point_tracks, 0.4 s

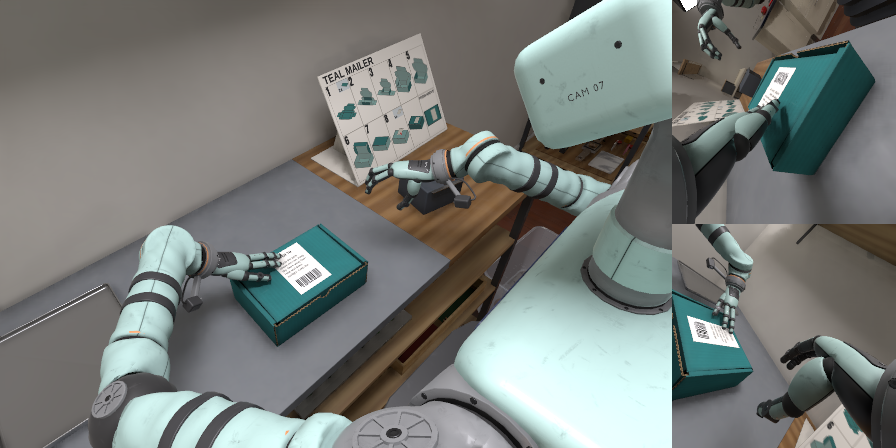R 99 -54 860, -43 58 69, -87 -47 -14, 60, tips 12 3 104, 18 75 105, 3 75 105. L -191 121 855, -6 60 80, -84 40 -36, 27, tips 47 -87 62, 22 -123 78, 3 -132 82. Base. Camera 1575, 0 -73 -68
0: (418.1, 154.8, 0.777)
1: (401.2, 205.6, 0.866)
2: (367.3, 186.5, 0.854)
3: (0.012, 0.003, 0.104)
4: (0.018, 0.075, 0.105)
5: (0.003, 0.075, 0.105)
10: (230.9, 250.9, 0.759)
11: (227.9, 289.2, 0.846)
12: (249.8, 278.4, 0.863)
13: (0.047, -0.087, 0.062)
14: (0.022, -0.123, 0.078)
15: (0.003, -0.132, 0.082)
base: (0.000, 0.000, 0.000)

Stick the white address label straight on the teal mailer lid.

0: (418.0, 154.8, 0.777)
1: (401.3, 205.5, 0.866)
2: (367.4, 186.3, 0.855)
4: (0.018, 0.076, 0.105)
5: (0.003, 0.076, 0.105)
10: (232.7, 251.6, 0.763)
11: (231.7, 288.6, 0.851)
12: (246.1, 281.8, 0.863)
13: (0.046, -0.087, 0.062)
14: (0.022, -0.119, 0.084)
15: (0.005, -0.124, 0.091)
